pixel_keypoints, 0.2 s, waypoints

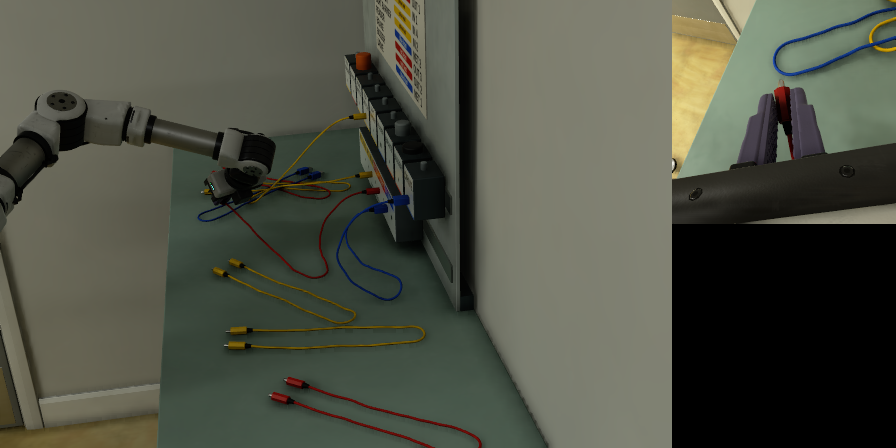R -240 -55 1976, -40 33 85, 81 -30 50, 13. Base. Camera 871, -6 -90 -43

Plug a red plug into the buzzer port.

R406416490385450492393447489 B500500500
